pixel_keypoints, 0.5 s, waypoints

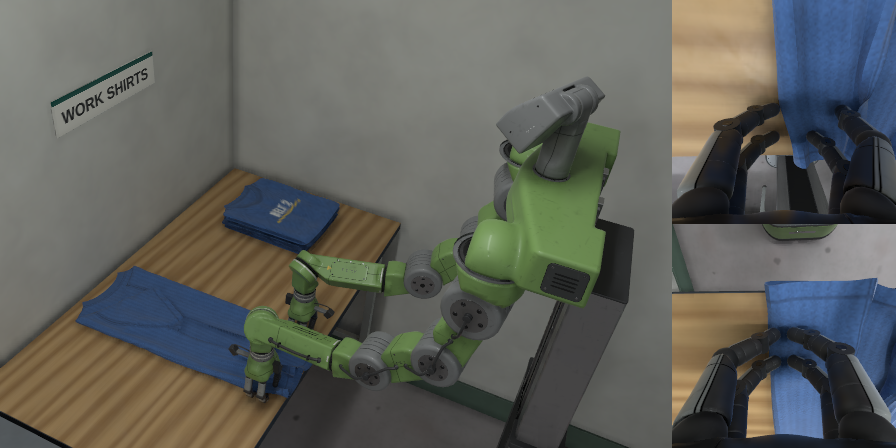R -100 315 1882, -9 80 60, -40 52 -76, 6, tips 18 -11 147, 18 11 146, -18 11 146, -18 -11 146. L -191 432 1712, -7 77 64, 40 -56 72, 62, tips 18 65 148, 18 -13 148, -18 -13 147, -18 37 149. Base. Camera 2195, 9 -80 -59

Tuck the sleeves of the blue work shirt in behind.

R467618500467658502461669498t500500499i500500500m500500500r500500500 L427703502435728505417769498t500515496i500499500m500500500r500528498 B500500500
